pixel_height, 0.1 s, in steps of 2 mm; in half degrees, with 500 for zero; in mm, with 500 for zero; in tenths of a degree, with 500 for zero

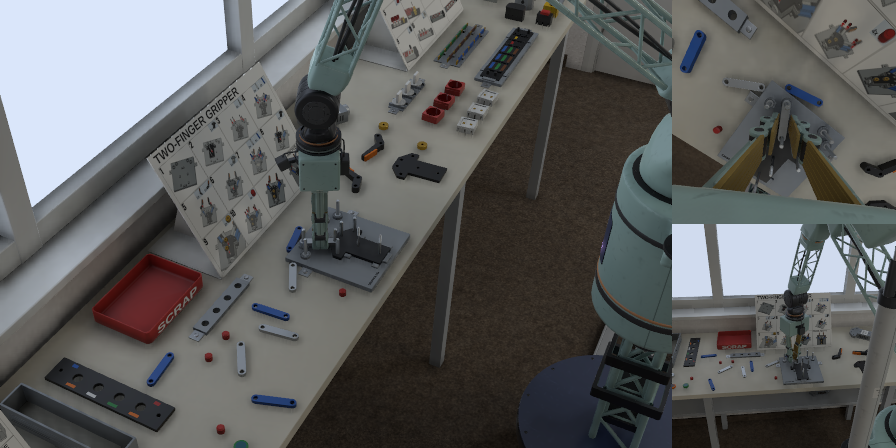R -30 1260 1448, 0 100 0, -4 0 100, 21. Base. Camera 2105, 0 65 76, 100 0 0

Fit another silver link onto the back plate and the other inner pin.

R319230428 B500500500
